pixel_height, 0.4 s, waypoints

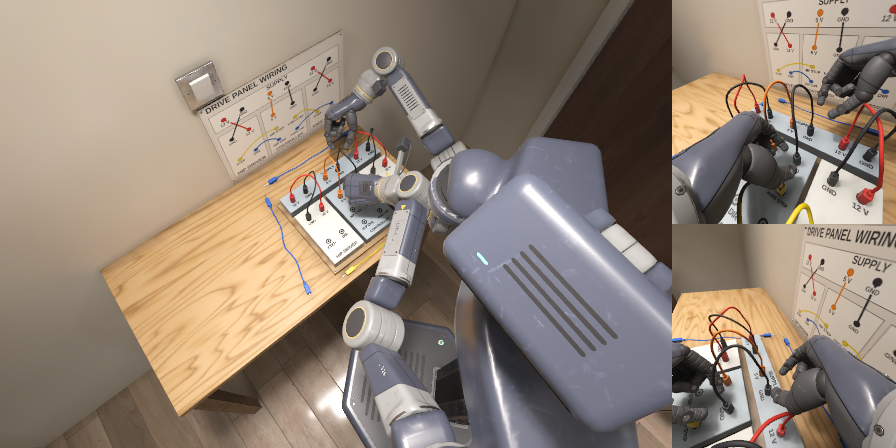R -19 836 666, -6 85 -53, -100 -5 3, 10, tips 15 29 124, 15 65 126, 6 44 74, -10 40 66, -21 39 60. L 31 866 564, -3 84 54, 100 5 -3, 10, tips 15 -29 125, 15 -65 126, 7 -43 75, -10 -40 66, -22 -39 60. Base. Camera 957, -3 89 45, 100 3 0

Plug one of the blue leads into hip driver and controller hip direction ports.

R337117228500500500499t500500500i500500500m500500500r500500500l500500500 L354158200500538500500t500499500i500501500m500500500r500500500l501500499 B500500500
